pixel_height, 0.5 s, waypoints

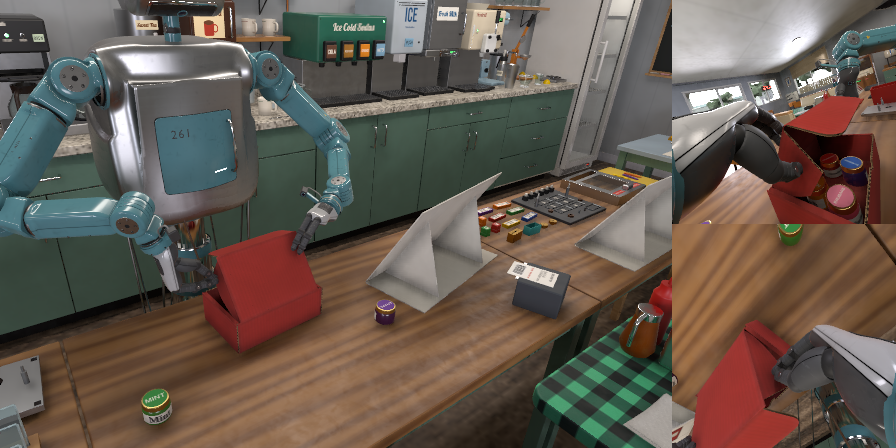R -249 559 859, 75 42 51, -32 91 -28, 0, tips 14 46 122, 21 50 125, 5 48 124. L -72 547 988, -47 73 -50, -3 55 83, 40, tips 15 -20 124, 21 -75 125, 4 -74 125. Base. Camera 706, 2 44 90, 100 -4 0

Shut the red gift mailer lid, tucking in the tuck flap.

R210280134t505522488i498481490m500493496 L294249148490500492499t502500501i500502500
